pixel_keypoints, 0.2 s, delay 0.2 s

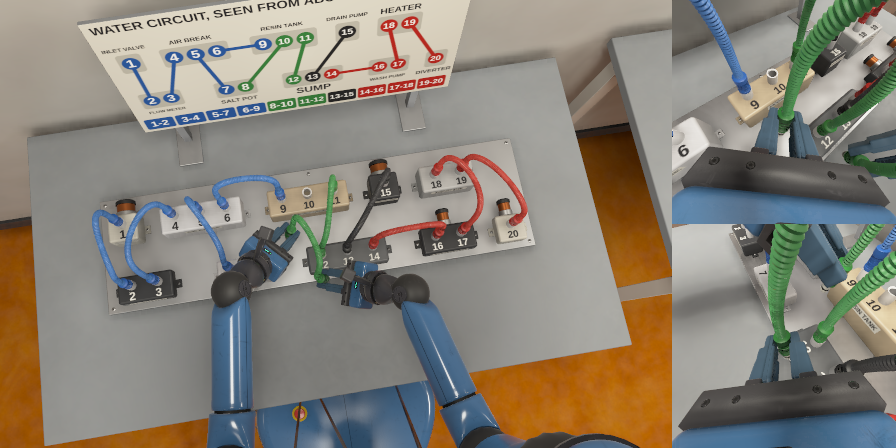R -23 121 1265, -75 -6 66, 15 -99 8, 20. L -103 21 1255, 42 -47 77, 80 60 -7, 20. Base. Camera 1361, 0 -21 -98

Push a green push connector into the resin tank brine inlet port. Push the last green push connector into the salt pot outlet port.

R518594504470580490473567490 L436517514467466499460459499 B500500500
